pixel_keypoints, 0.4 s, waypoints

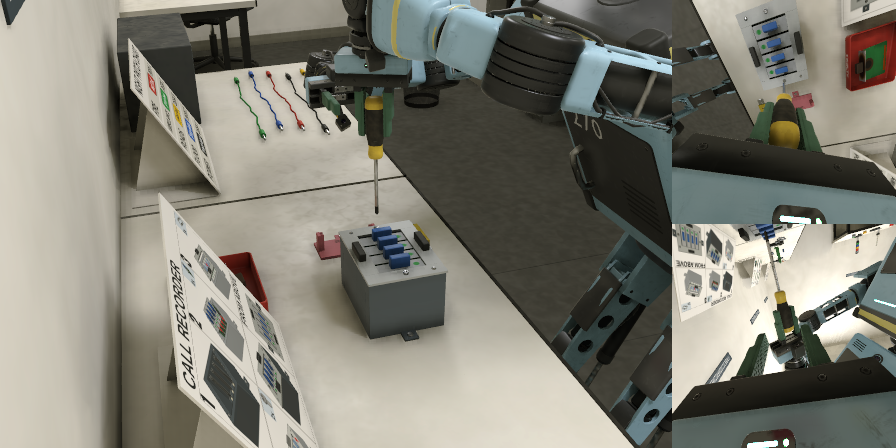R 27 -207 1270, 26 45 -85, 97 -16 21, 46. L 62 -152 1142, 5 88 48, -97 -7 23, 29. Base. Camera 702, -4 -88 -48

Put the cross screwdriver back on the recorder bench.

R501299484 L536234497533347495544349497 B500500500
